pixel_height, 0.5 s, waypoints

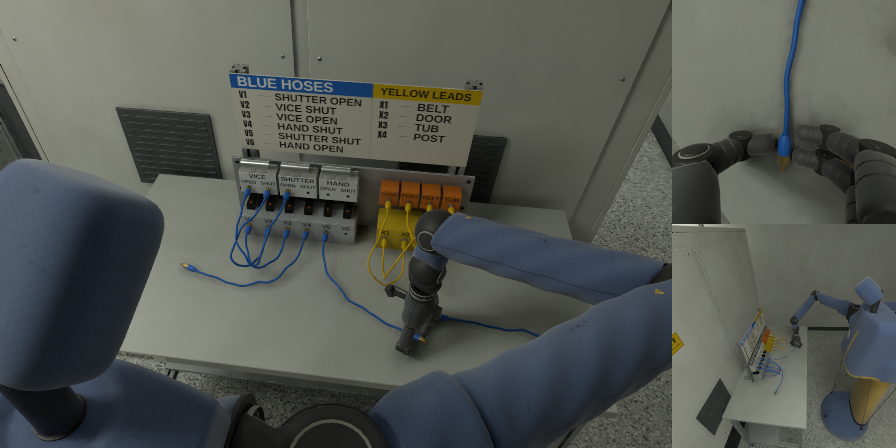R 191 1071 684, 1 100 0, 54 -1 84, 22, tips 0 -23 158, 15 22 160, -15 21 160. Base. Camera 1073, 0 71 71, 100 0 0

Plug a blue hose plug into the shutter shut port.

R413337001500500500487t500504500i500492500m500492500 B500500500
